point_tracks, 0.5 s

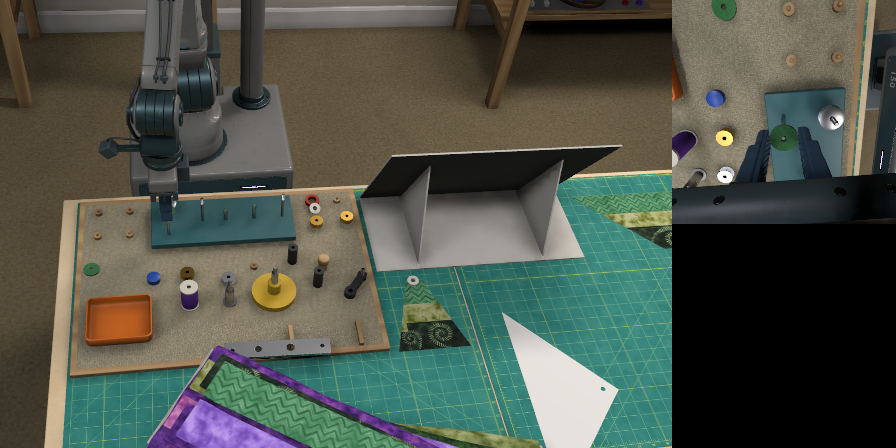R -306 -31 1500, -9 66 74, -17 -74 65, 28. Base. Camera 1223, 9 -66 -74
0: (160.8, 158.0, 1.411)
1: (165.7, 215.9, 1.485)
2: (164.7, 196.4, 1.516)
base: (0.000, 0.000, 0.000)

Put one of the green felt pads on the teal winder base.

0: (160.5, 166.4, 1.426)
1: (165.4, 222.7, 1.501)
2: (164.5, 204.3, 1.530)
